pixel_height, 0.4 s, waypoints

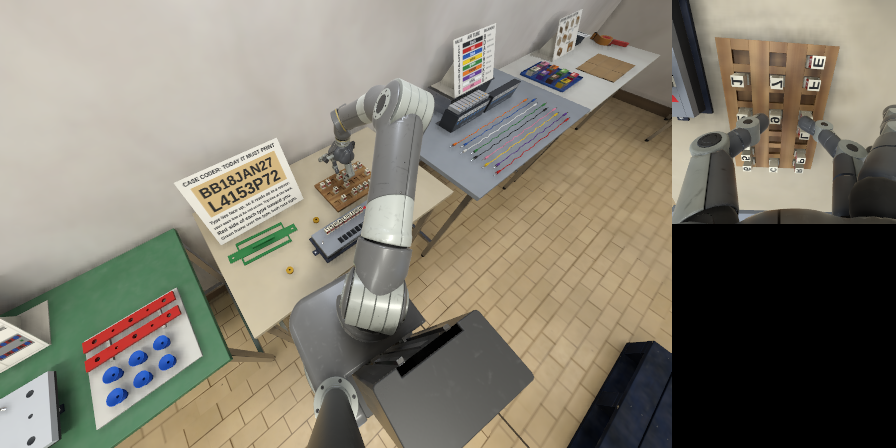R 24 771 756, -1 100 0, -61 -1 79, 39, tips 0 -32 176, 30 124 157, 0 30 178, -30 125 157. Base. Camera 872, 0 85 53, 100 0 0

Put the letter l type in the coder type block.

R343166077501501499501t500500500i500500500m500499500r500500500
